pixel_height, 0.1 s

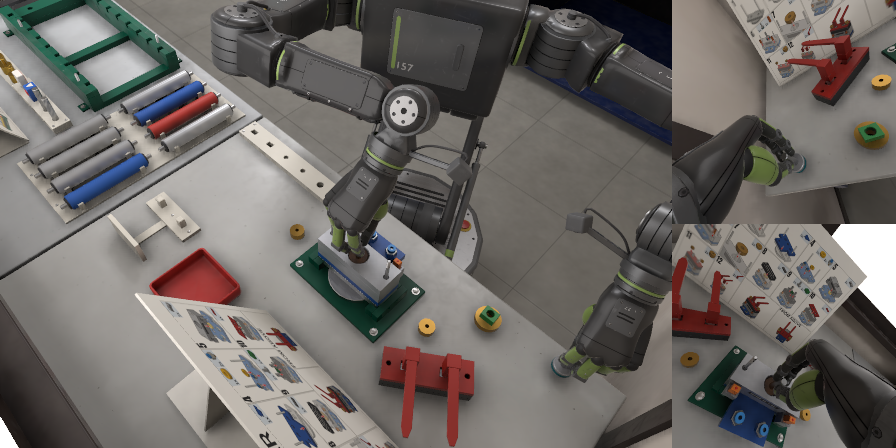R 44 647 425, 1 100 0, -71 1 -71, 2, tips 15 37 124, 24 54 126, 5 55 125, -9 40 58, -21 39 53. L 354 697 266, 0 100 1, 51 0 86, 2, tips 15 -38 124, 24 -55 126, 6 -55 125, -10 -40 58, -21 -40 53. Base. Camera 757, 1 81 58, 100 -1 0

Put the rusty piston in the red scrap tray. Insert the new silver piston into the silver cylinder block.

R359234135500500500498t501509498i499494498m500496498r499501498l500501499 L576347084500500500498t502488496i498508497m500505498r500499498l500500500
